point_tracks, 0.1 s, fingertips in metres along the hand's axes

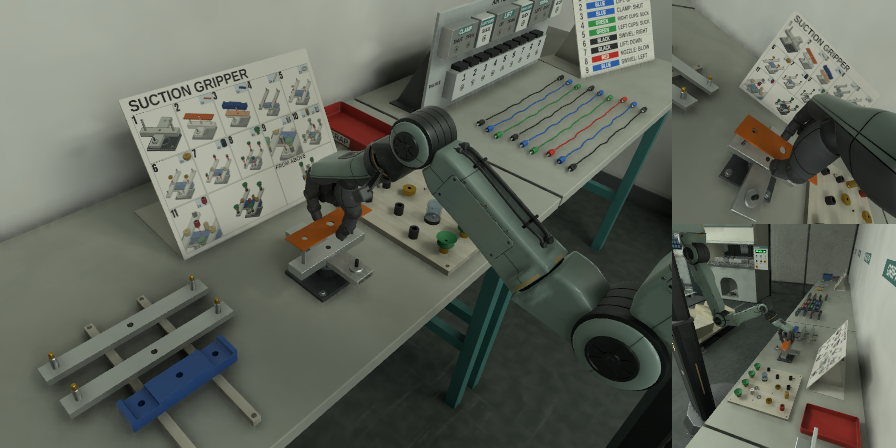R -11 -4 904, -11 73 67, -71 -53 46, 23, tips 19 27 148, 20 85 150, 8 54 76, -14 51 67. Base. Camera 669, 6 -78 -62
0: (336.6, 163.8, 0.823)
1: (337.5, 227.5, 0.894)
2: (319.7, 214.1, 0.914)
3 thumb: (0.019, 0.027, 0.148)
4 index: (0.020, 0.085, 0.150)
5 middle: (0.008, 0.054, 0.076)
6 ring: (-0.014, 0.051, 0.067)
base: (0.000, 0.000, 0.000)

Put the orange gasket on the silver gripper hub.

0: (337.3, 166.9, 0.821)
1: (334.3, 226.5, 0.898)
2: (322.9, 217.4, 0.911)
3 thumb: (0.020, 0.039, 0.146)
4 index: (0.022, 0.072, 0.148)
base: (0.000, 0.000, -0.001)
